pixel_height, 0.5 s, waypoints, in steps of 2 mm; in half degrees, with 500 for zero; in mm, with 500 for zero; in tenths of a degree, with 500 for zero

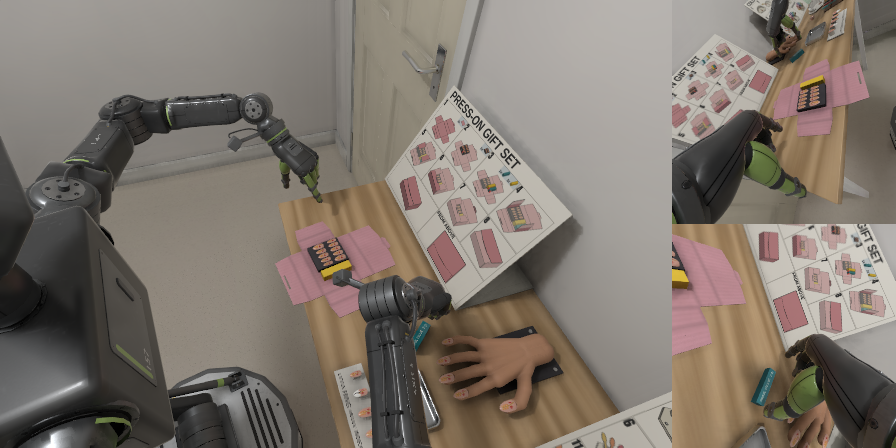R 150 682 324, 18 97 -14, 60 0 80, 55, tips 15 -1 124, 14 95 125, 6 43 74, -10 40 66, -22 39 59. L -94 676 666, 8 100 -5, -82 10 57, 63, tips 15 6 125, 15 -100 126, 6 -44 74, -10 -40 66, -22 -39 59. Base. Camera 1548, -1 77 64, 100 2 0

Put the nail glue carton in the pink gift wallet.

R424322434499497499499t500500500m500500500r500499499l500500499 L301190436500500500499t500500500i500501500m500500500r500500499l501499500 B501500500
